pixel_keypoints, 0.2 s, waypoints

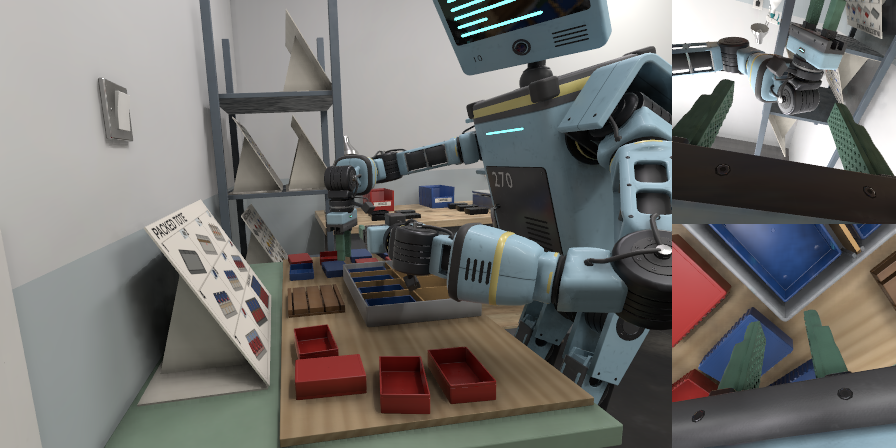R 23 84 1083, 5 99 16, -38 17 -91, 35. L 102 11 846, -13 -15 98, -99 7 -12, 82. Base. Camera 344, -5 -99 -16

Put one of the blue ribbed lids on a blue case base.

R499480508506540503497546513 L562522500523508500569503500
